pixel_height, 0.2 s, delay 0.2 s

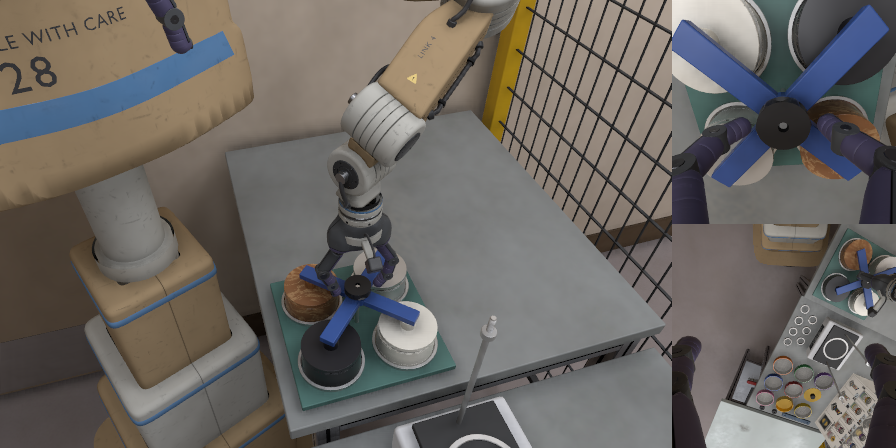R -179 168 342, 0 100 0, 78 0 63, 126, tips 0 -74 146, 0 74 147. L 29 628 525, 0 100 0, -97 -1 -26, 52, tips 0 35 146, 0 -34 147. Base. Camera 740, -1 69 72, 100 1 0

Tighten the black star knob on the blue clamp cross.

R081062573500500500500 L357283112500437500500t500500500i500499499 B500500500
